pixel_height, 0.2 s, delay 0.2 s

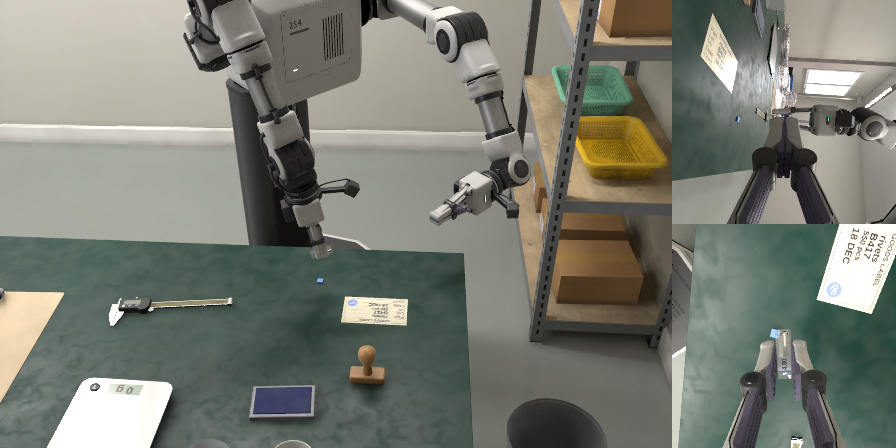R -67 858 1141, 18 98 3, 17 0 -99, 12. L 174 829 1194, -78 9 -62, -7 -100 -5, 0. Camera 957, -2 57 82, 100 4 0

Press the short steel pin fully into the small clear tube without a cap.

R281268043500538517496 L437216128500500500500
